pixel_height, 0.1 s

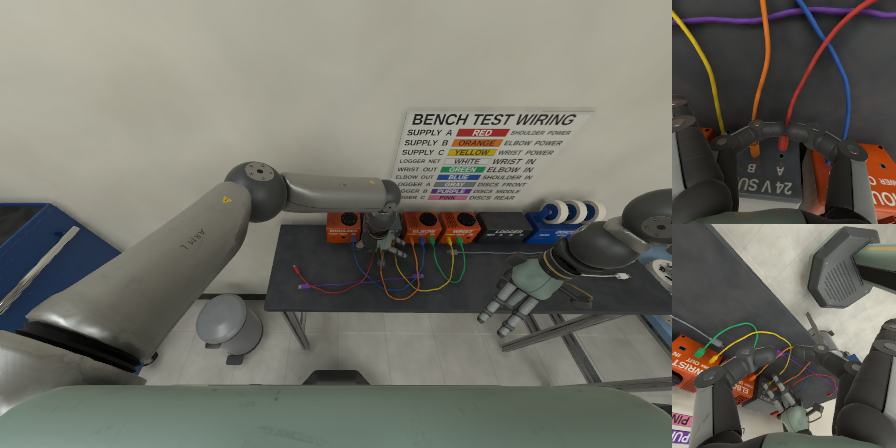R 397 537 216, -17 98 5, -59 -6 -80, 15, tips 0 -17 129, 23 103 129, 0 15 130, -23 103 129. L 129 668 416, 6 99 16, -100 6 2, 0, tips 0 11 128, 23 -102 130, 0 -6 130, -23 -103 128. Base. Head 0 51. Camera 703, 0 78 63, 100 0 0

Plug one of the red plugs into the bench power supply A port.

R496291165500500500499t500500500i500500500m500500500r500499501 L373247035498501499500t500492495i500500500m500514491r500498498 B500500500 E500499
